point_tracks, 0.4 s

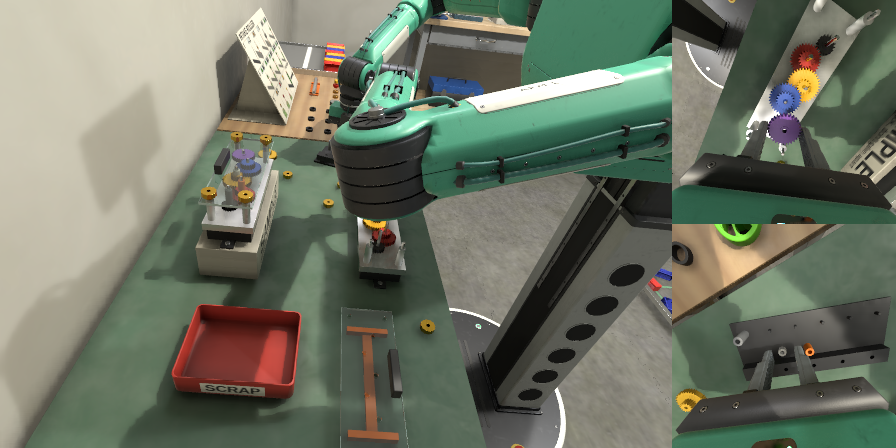R 29 -218 1107, -10 78 62, 95 27 -18, 31. L 91 -92 842, -9 80 60, -95 12 -30, 46. Base. Camera 552, 10 -78 -62
0: (350.6, 106.5, 1.033)
1: (336.9, 144.9, 1.112)
2: (353.7, 149.0, 1.102)
10: (386.1, 128.7, 0.771)
11: (362.7, 181.9, 0.832)
12: (390.5, 179.3, 0.852)
base: (0.000, 0.000, 0.000)

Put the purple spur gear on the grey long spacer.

10: (384.3, 132.7, 0.779)
11: (363.4, 184.9, 0.842)
12: (386.9, 182.6, 0.859)
